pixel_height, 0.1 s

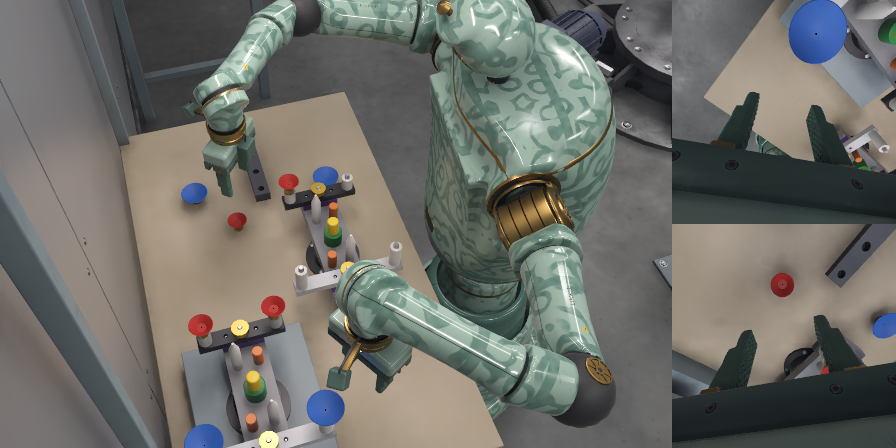R -185 1050 885, 1 100 0, 38 0 92, 59. L 50 960 446, 0 100 0, -73 0 68, 50. Base. Camera 1223, 1 80 59, 100 -1 0

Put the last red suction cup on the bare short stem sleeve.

R232191121500501501500 L366370263 B500500500
